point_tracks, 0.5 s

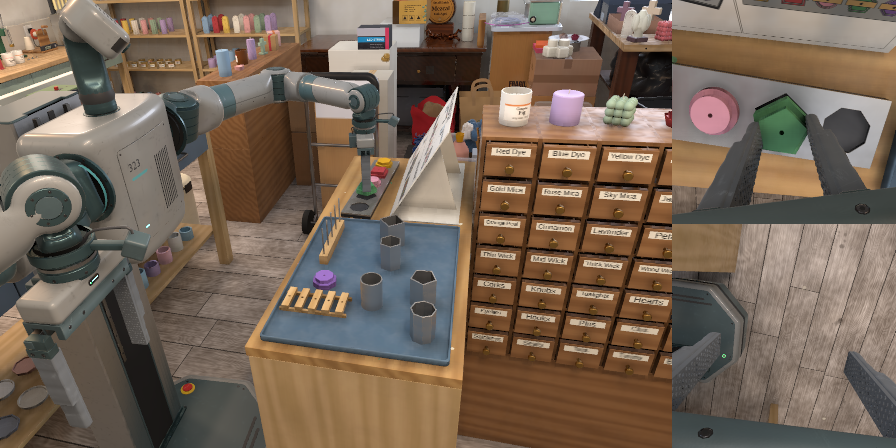R -290 193 651, 5 86 50, -18 50 -85, 128. L 91 -121 1510, 6 86 50, -1 50 -86, 45. Camera 715, -6 -86 -50
0: (82.3, 298.7, 0.591)
1: (139.8, 332.5, 0.714)
2: (75.4, 419.3, 0.589)
10: (364.0, 145.1, 1.450)
11: (365.8, 187.5, 1.482)
12: (364.8, 178.1, 1.538)

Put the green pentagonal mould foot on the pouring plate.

0: (82.2, 298.5, 0.591)
1: (139.6, 332.5, 0.714)
2: (75.3, 419.2, 0.589)
10: (363.9, 148.7, 1.456)
11: (365.6, 190.1, 1.492)
12: (364.7, 182.1, 1.540)
